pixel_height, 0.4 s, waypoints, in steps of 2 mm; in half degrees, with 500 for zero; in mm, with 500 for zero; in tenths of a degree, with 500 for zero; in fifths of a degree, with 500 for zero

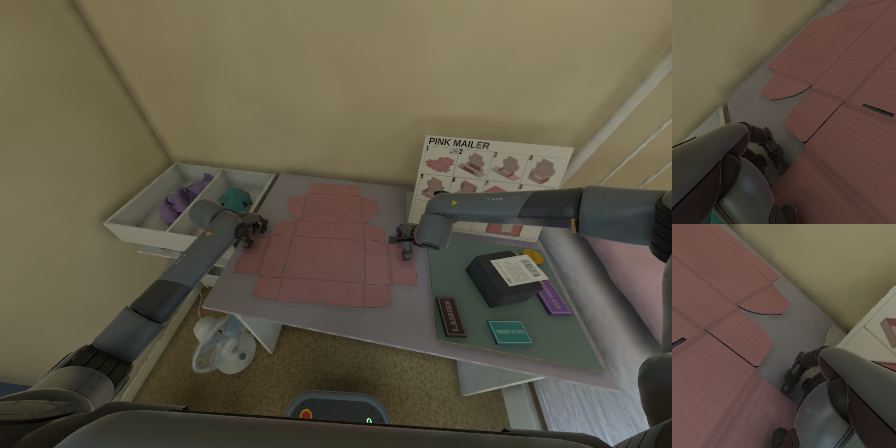R 219 602 432, -1 100 -5, 9 5 99, 21, tips 17 21 107, 26 73 109, 6 44 75, -13 40 67. L -273 602 476, -2 100 -5, -29 -5 -96, 22, tips 17 -20 107, 26 -73 109, 6 -43 75, -13 -40 67. Base. Head 3 48. Camera 1363, 0 74 67, 100 0 0

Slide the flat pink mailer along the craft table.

R402251380500502500502t500498501i500500500m500500499r500500499 L255239380499502500501t500501500i500501500m500500499r500501500 B500500500 E501500
